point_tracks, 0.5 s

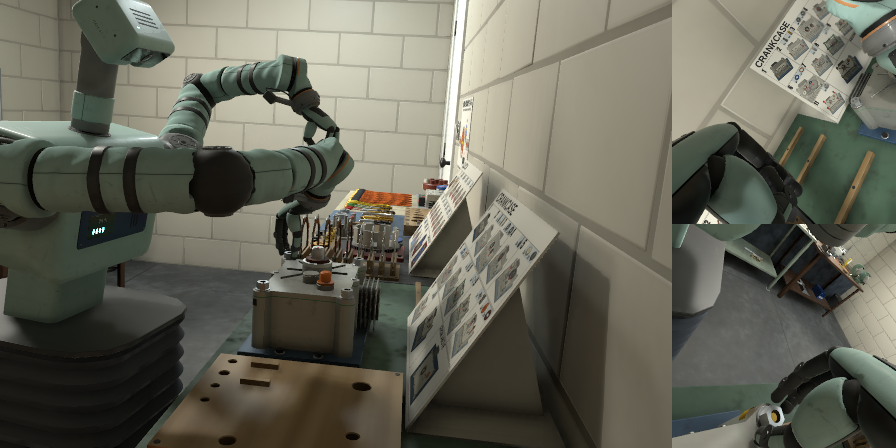R -89 52 1135, -6 98 18, -56 -18 81, 23, tips 13 21 105, 18 57 105, 4 56 105. L -31 -138 1286, -6 98 18, -89 -14 44, 0, tips 18 -37 67, 14 -40 105, 5 -37 62. Camera 1241, 6 -98 -18
0: (290.4, 187.3, 1.112)
1: (293.5, 252.9, 1.118)
2: (282.2, 247.9, 1.152)
3: (0.013, 0.021, 0.105)
4: (0.018, 0.057, 0.105)
5: (0.004, 0.056, 0.105)
10: (323.7, 101.3, 1.265)
11: (316.5, 158.0, 1.291)
12: (324.7, 158.8, 1.282)
13: (0.018, -0.037, 0.067)
14: (0.014, -0.040, 0.105)
15: (0.005, -0.037, 0.062)

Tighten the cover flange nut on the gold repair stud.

0: (290.7, 187.8, 1.112)
1: (294.0, 253.3, 1.117)
2: (281.8, 248.4, 1.150)
5: (0.003, 0.056, 0.105)
10: (324.1, 101.5, 1.264)
11: (316.8, 158.2, 1.290)
12: (325.0, 159.0, 1.281)
